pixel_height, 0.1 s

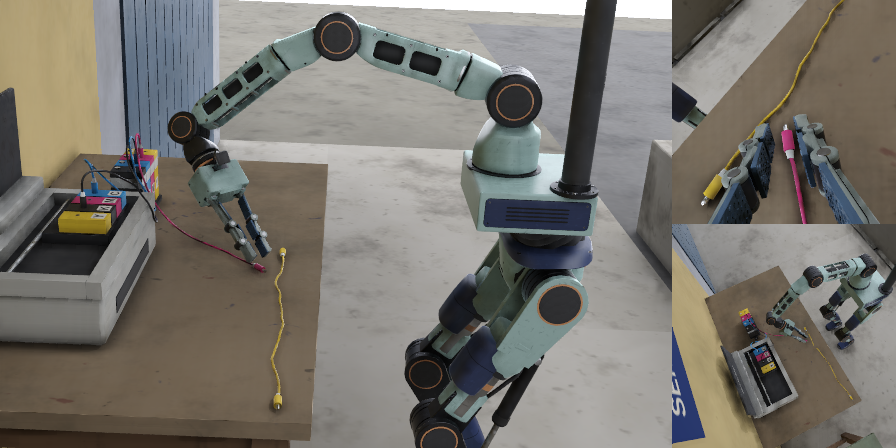R -129 693 1600, 52 67 -53, -72 1 -69, 24. Base. Camera 737, 2 37 93, 100 -4 0

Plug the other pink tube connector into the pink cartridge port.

R253247043500500501500 B500500500
